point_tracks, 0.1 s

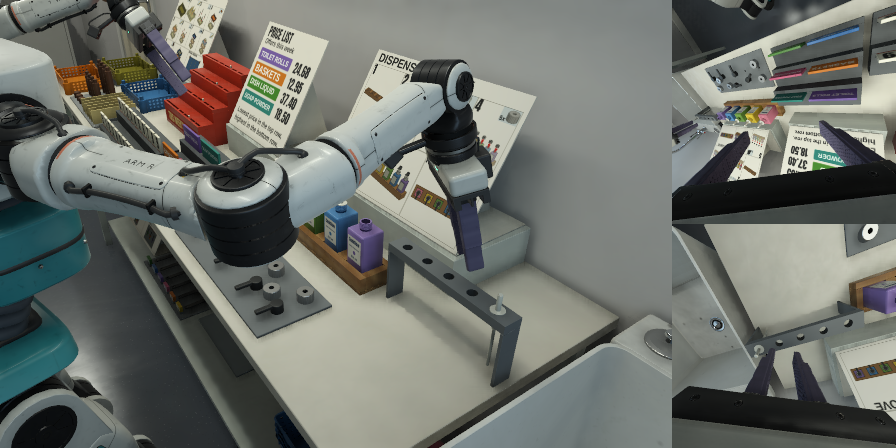R 195 43 789, 26 82 52, -11 -51 85, 33. L -355 -326 1245, 60 78 20, -32 0 95, 128. Base. Camera 1445, 0 -86 -51
0: (456.6, 182.1, 0.727)
1: (474.4, 262.5, 0.767)
2: (463.0, 242.5, 0.812)
10: (146.3, 37.5, 1.221)
11: (179.5, 89.0, 1.315)
12: (182.9, 73.1, 1.175)
base: (0.000, 0.000, 0.000)

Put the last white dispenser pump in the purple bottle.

0: (478.6, 193.8, 0.701)
1: (496.0, 276.5, 0.740)
2: (483.1, 255.1, 0.785)
10: (146.4, 37.5, 1.221)
11: (179.5, 89.0, 1.315)
12: (183.0, 73.2, 1.175)
